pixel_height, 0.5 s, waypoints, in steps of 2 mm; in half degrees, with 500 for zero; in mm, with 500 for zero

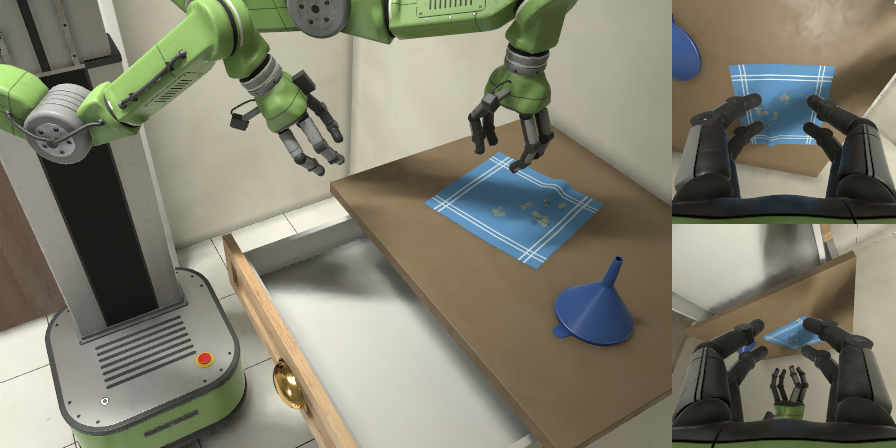R -13 551 775, 57 82 2, -3 0 100, 42, tips 18 -29 146, 18 29 147, -18 29 147, -18 -28 147. L 273 559 790, 0 100 0, -69 0 72, 50, tips 18 33 147, 18 -33 147, -18 -33 147, -18 33 146. Camera 1544, 0 67 74, 100 0 0

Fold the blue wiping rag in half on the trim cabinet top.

R326189457500500500499t500500500i500500500m500500500r500500500 L494194447500500500501t500500500i500500500m500500500r500501501
